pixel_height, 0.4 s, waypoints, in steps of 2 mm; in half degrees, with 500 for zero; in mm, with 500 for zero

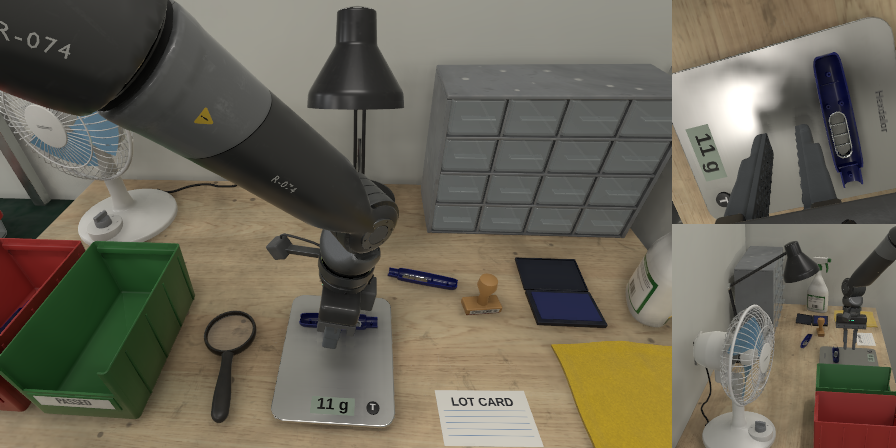R -21 489 354, -17 99 2, 8 0 100, 21. Camera 1376, -2 63 78, 100 3 0

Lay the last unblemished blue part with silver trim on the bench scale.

R392268449502519514539
